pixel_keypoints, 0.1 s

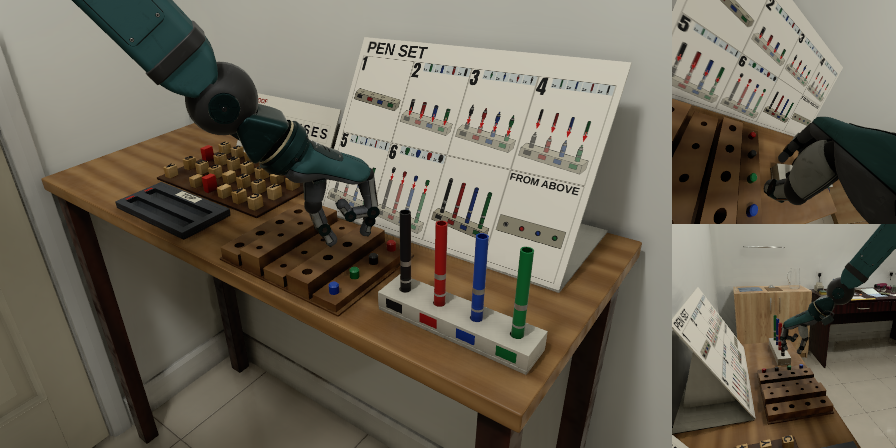R 16 9 731, 16 86 49, 96 -26 14, 18, tips 15 23 125, 16 68 125, 6 43 74. Camera 1257, -7 -87 -48

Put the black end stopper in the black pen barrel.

R522377544516505538539498540t500501499i500500500m500501500
